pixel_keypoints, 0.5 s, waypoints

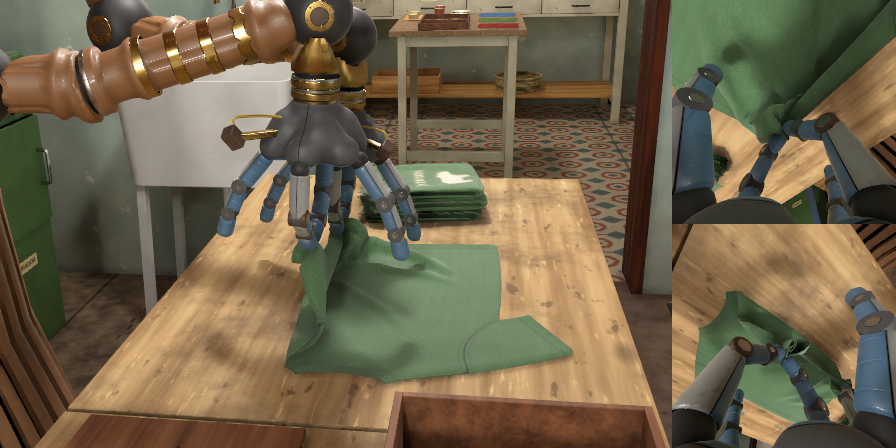R -32 17 1083, -4 93 36, 25 -34 91, 0, tips 0 -12 174, 116 0 177, 0 7 171, -116 0 177. L 5 -2 1297, -4 93 35, -23 34 -91, 1, tips 0 12 174, 115 0 177, 0 -8 173, -116 0 177. Camera 500, -3 -94 -34

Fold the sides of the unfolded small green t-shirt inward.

R429395516428533514436525513t500515490i500500500m500480485r499500499 L481390505480505506483499502t500484489i500500500m500523483r500500500
